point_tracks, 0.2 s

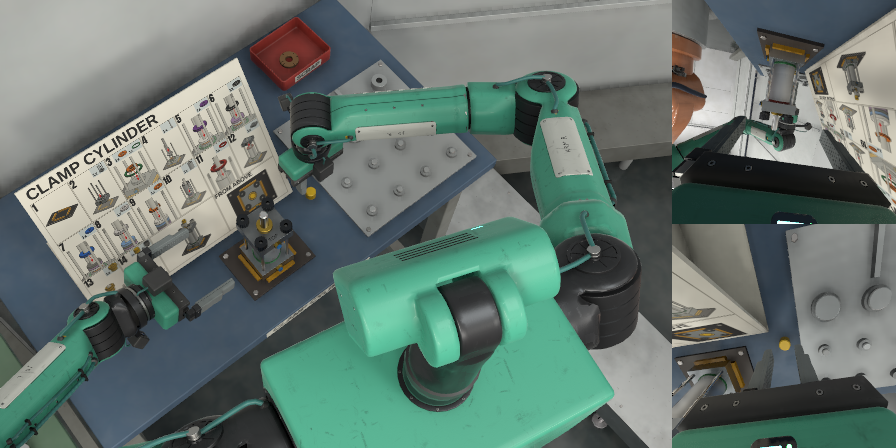R -48 -79 1566, -4 43 90, 77 -56 30, 31. L -217 61 1397, 72 -50 49, -67 -68 29, 110. Base. Camera 1436, 4 -42 -91
0: (310.2, 147.2, 1.458)
1: (298.3, 187.8, 1.559)
2: (320.0, 172.6, 1.574)
10: (143.0, 299.2, 1.338)
11: (178.8, 232.9, 1.416)
12: (228.2, 287.3, 1.378)
base: (0.000, 0.000, 0.000)

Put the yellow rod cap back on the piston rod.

0: (310.5, 152.8, 1.473)
1: (298.6, 192.5, 1.573)
2: (320.0, 177.4, 1.589)
10: (142.9, 299.2, 1.338)
11: (178.8, 232.9, 1.416)
12: (228.1, 287.4, 1.378)
